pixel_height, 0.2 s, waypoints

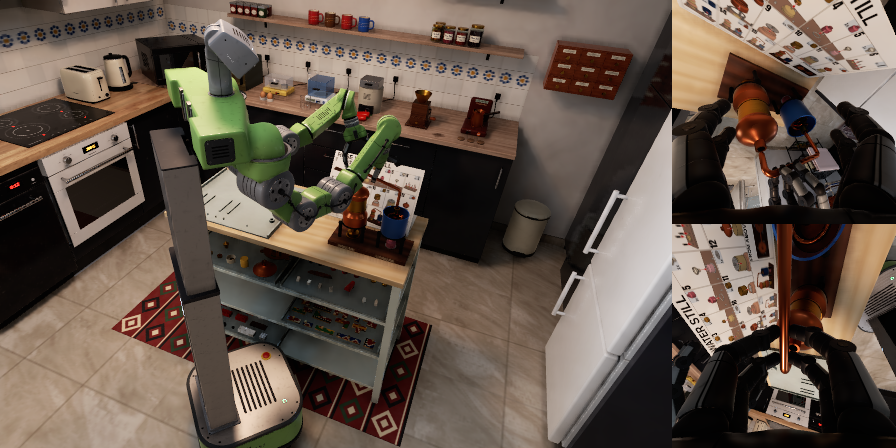R 183 778 1446, -11 92 36, -39 30 -87, 6, tips 18 -10 146, 18 12 146, -18 11 147, -18 -11 146. L 155 781 1575, 34 92 -21, 94 -32 14, 119, tips 19 67 146, 18 -68 147, -18 -68 147, -18 67 147. Base. Camera 1109, 3 58 82, 100 -6 0

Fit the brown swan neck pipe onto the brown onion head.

R370174330499501498494t500517492i500477488m500474487r500523489 L361159328500500500499t500500500i500501500m500501500 B500500500
